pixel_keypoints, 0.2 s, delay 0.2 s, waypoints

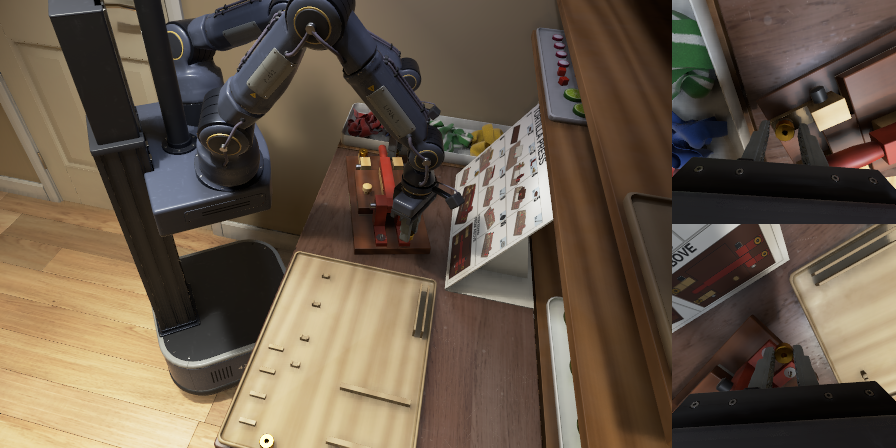R 161 17 1057, -3 72 70, -61 54 -58, 24. L 166 -206 1334, -3 72 70, -50 59 -63, 36. Base. Camera 1601, 3 -71 -70

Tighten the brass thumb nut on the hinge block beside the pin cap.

R576442538569497530568506542 L564334502557393510559388493 B500500500
